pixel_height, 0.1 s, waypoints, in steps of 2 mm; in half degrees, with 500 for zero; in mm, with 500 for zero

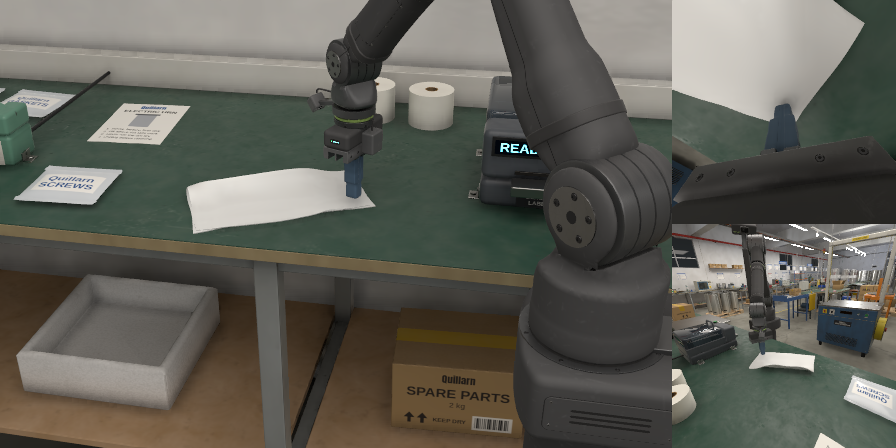R 22 647 1327, 0 100 0, 54 0 84, 0. Camera 1468, -1 47 88, 100 1 0

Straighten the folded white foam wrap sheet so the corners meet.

R352182417501500499511
